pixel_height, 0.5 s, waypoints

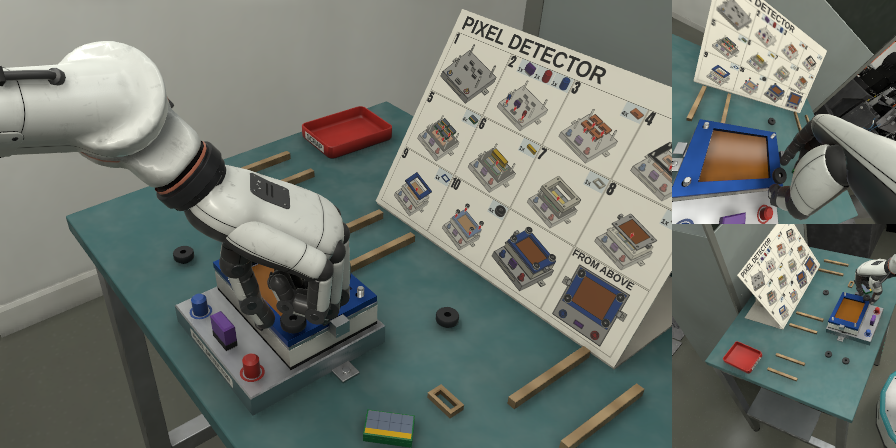R -53 515 551, 0 100 1, 100 0 9, 22, tips 21 36 176, 21 96 178, 9 62 106, -14 57 93, -30 55 85. Base. Camera 611, -1 59 81, 100 2 0

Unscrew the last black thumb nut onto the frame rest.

R293309097499599500499t500500500i500500500m500500500r500500499l500500500 B500500500
